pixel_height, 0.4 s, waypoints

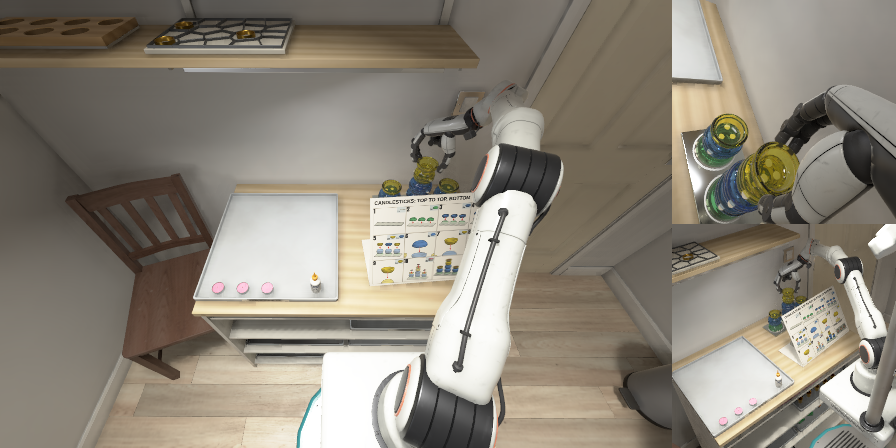R 326 595 772, -1 100 1, -71 -1 71, 69, tips 20 21 177, 34 112 178, 9 111 178, -14 60 82, -31 58 75. Base. Head 0 50. Camera 828, 0 77 64, 100 0 0

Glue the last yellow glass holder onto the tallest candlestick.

R428161231500500500503t501499500i500501500m500502500r500500500l501500500 B500500500 E499500
